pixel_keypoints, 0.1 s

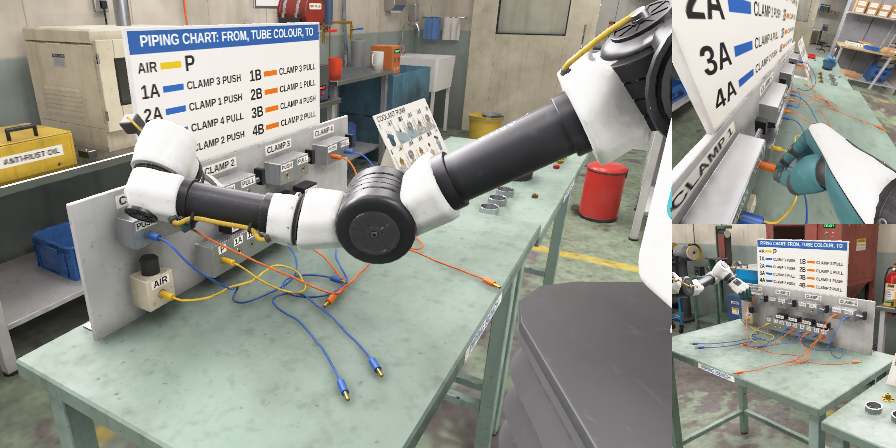R -255 -1 907, -38 71 59, 60 -30 74, 0, tips 15 39 125, 16 52 126, 7 45 63, -11 43 56, -22 42 51. Base. Camera 528, 1 -92 -38

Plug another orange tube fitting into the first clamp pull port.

R369420501348501499359494503t504530485i506470484m500500501r500500500l501499500 B500500500
